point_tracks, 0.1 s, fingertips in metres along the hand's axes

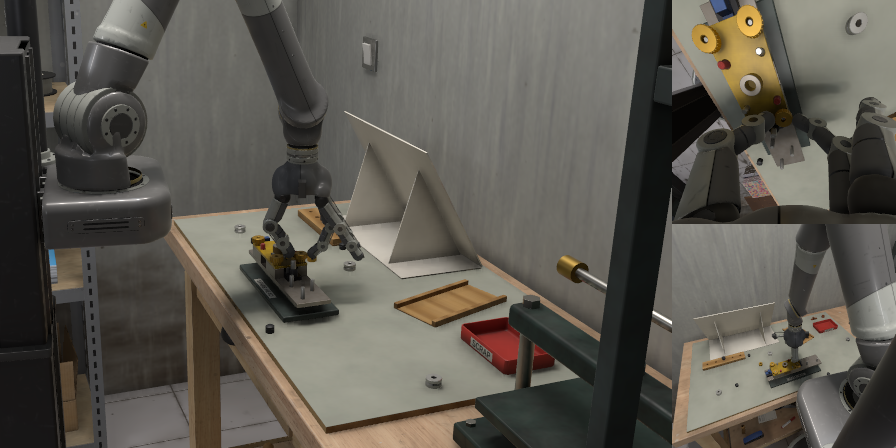R -67 46 1744, -2 95 33, 100 1 5, 23, tips 0 -25 175, 30 105 172, 0 22 177, -30 108 170. Base. Camera 707, 3 -95 -32
0: (301.0, 187.4, 1.705)
1: (289.2, 246.9, 1.743)
2: (311.5, 247.0, 1.745)
3 thumb: (0.000, -0.025, 0.175)
4 index: (0.030, 0.105, 0.172)
5 middle: (0.000, 0.022, 0.177)
6 ring: (-0.030, 0.108, 0.170)
base: (0.000, 0.000, 0.000)

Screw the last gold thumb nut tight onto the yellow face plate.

0: (301.2, 187.3, 1.705)
1: (289.9, 247.9, 1.737)
2: (310.9, 245.8, 1.751)
3 thumb: (0.000, -0.024, 0.175)
4 index: (0.030, 0.107, 0.171)
5 middle: (0.000, 0.021, 0.177)
